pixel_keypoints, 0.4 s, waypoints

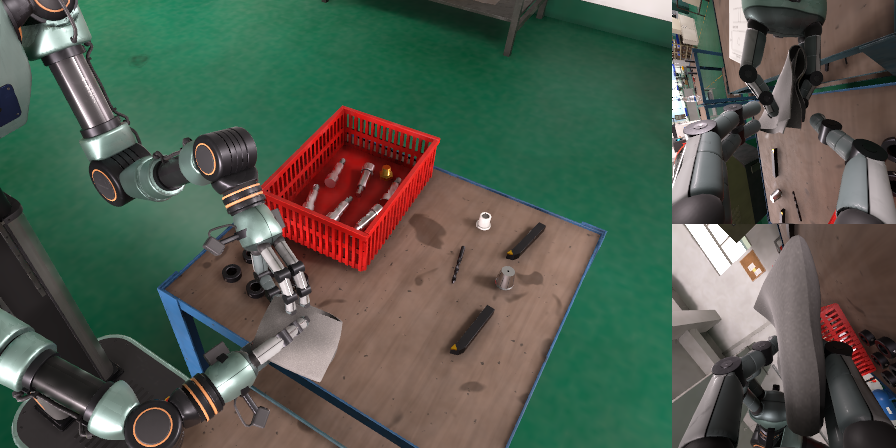R -58 151 812, 74 -49 46, -35 31 89, 2, tips 0 -11 147, 12 9 148, -12 7 148. L -73 114 815, 38 92 5, -46 14 88, 55, tips 0 38 145, 12 -33 147, -12 -34 147. Camera 1788, 0 -69 -72

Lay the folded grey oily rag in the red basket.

R393726501462650503459652498t500517492i500484493m500486494 L417498501440610498457609503t500499500i500498500m500499500
